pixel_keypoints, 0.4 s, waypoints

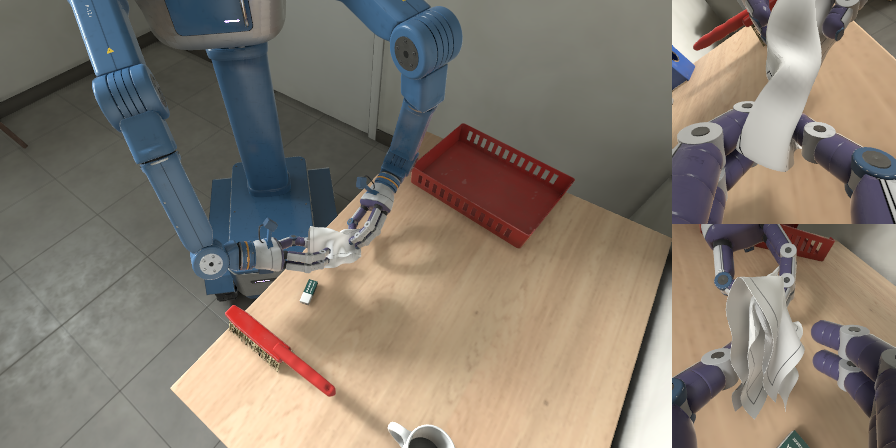R -40 59 857, 91 -4 41, 39 42 -82, 41, tips 0 -31 146, 12 27 147, -12 28 147. L 45 37 903, -50 85 -19, -57 -15 81, 0, tips 0 10 146, 12 -6 148, -12 -6 147. Camera 799, -2 -61 -80

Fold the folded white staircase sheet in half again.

R429543500476526507487550492t500494499i500509499m500507500 L542459500t500490495i500510495m500508496
